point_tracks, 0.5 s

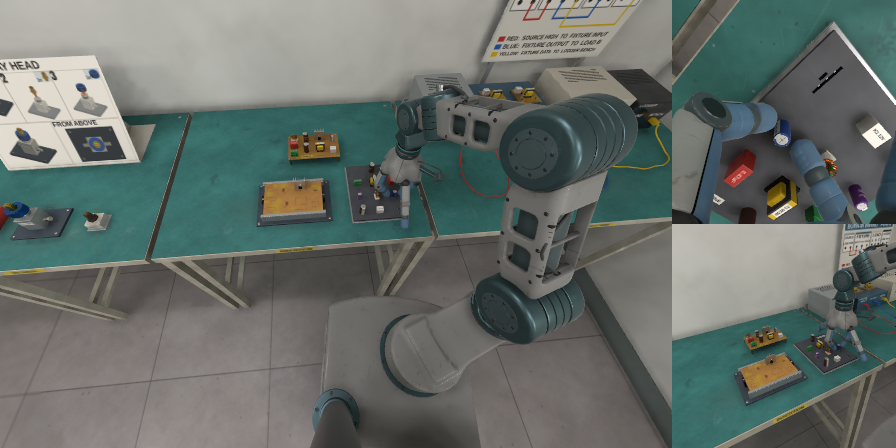R 174 -97 773, 0 51 86, -100 8 -5, 23, tips 0 -21 158, 124 0 139, 0 21 157, -124 0 138. Camera 649, 0 -51 -86
0: (402.4, 162.1, 0.670)
1: (400.4, 190.2, 0.774)
2: (386.3, 191.2, 0.772)
3: (0.000, -0.021, 0.158)
4: (0.124, 0.000, 0.139)
5: (0.000, 0.021, 0.157)
6: (-0.124, 0.000, 0.138)

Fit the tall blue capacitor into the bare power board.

0: (402.4, 162.1, 0.669)
1: (396.6, 190.4, 0.773)
2: (390.0, 190.9, 0.772)
3: (0.000, -0.011, 0.157)
4: (0.123, 0.000, 0.139)
5: (0.000, 0.013, 0.157)
